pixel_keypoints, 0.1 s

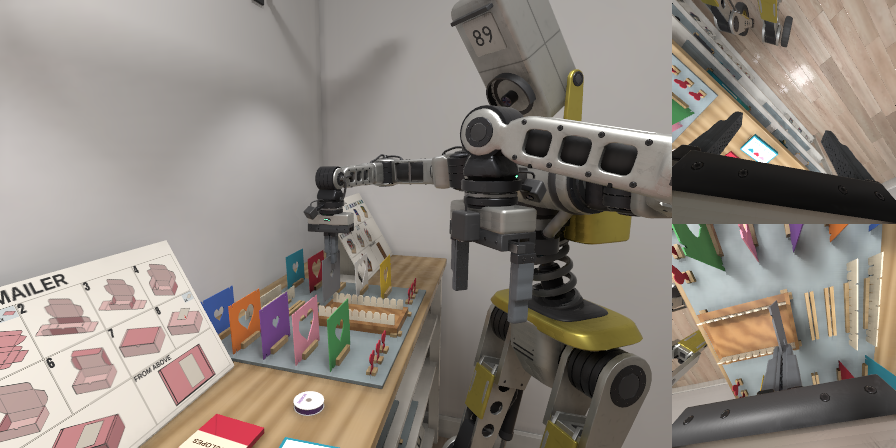R -12 90 1065, 2 98 17, -94 -5 35, 1. L 196 93 533, 2 98 17, 27 16 -95, 110. Base. Camera 441, -2 -98 -17

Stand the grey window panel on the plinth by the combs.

R494483500497551501493550499 L652469500 B500500500
